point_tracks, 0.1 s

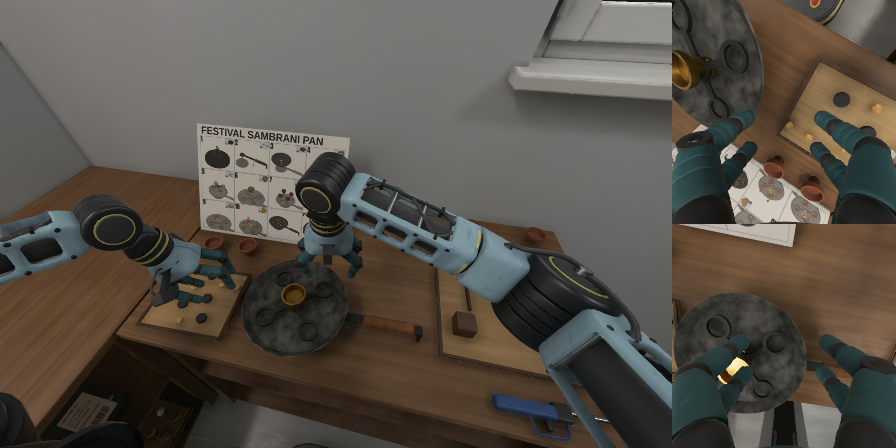R -12 82 538, 0 62 78, 100 1 -1, 68, tips 19 -42 131, 19 42 131, -19 42 131, -19 -42 131. L -250 122 541, 32 57 76, -91 40 8, 57, tips 19 37 131, 19 -36 131, -19 -37 131, -19 36 131. Base. Head 12 45. Camera 580, 0 -71 -71
0: (327.4, 227.7, 0.444)
1: (307.3, 263.3, 0.538)
2: (350.5, 263.9, 0.537)
3: (0.019, -0.042, 0.131)
4: (0.019, 0.042, 0.131)
5: (-0.019, 0.042, 0.131)
6: (-0.019, -0.042, 0.131)
10: (165.2, 254.5, 0.450)
11: (196.1, 289.8, 0.545)
12: (229.1, 275.2, 0.538)
13: (0.019, 0.037, 0.131)
14: (0.019, -0.036, 0.131)
15: (-0.019, -0.037, 0.131)
16: (-0.019, 0.036, 0.131)
base: (0.000, 0.000, 0.000)
head: (0.210, 0.784)

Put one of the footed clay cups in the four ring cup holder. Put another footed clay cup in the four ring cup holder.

0: (356.6, 222.3, 0.458)
1: (332.7, 253.8, 0.559)
2: (374.4, 254.7, 0.557)
3: (0.018, -0.041, 0.131)
10: (172.6, 241.9, 0.464)
11: (198.2, 279.9, 0.556)
12: (231.7, 265.3, 0.554)
14: (0.019, -0.037, 0.131)
16: (-0.019, 0.037, 0.131)
